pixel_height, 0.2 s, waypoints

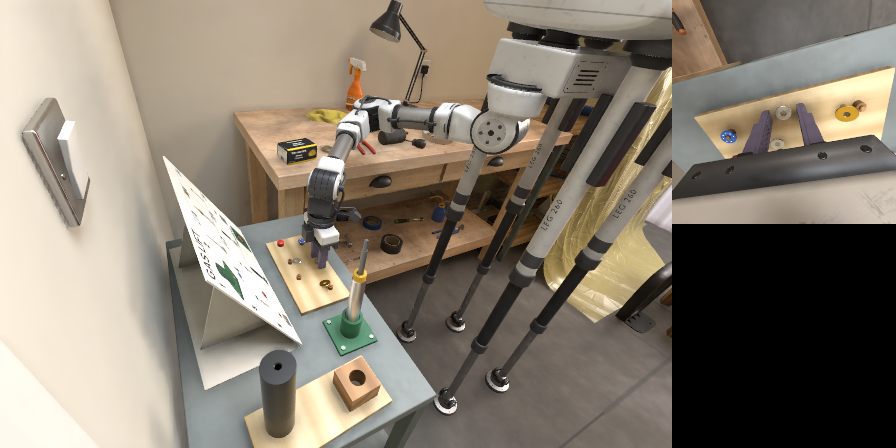R 4 569 619, 0 100 0, 44 0 -90, 35. Camera 593, 5 59 81, 100 -9 0

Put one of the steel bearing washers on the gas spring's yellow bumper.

R317258022500500500465
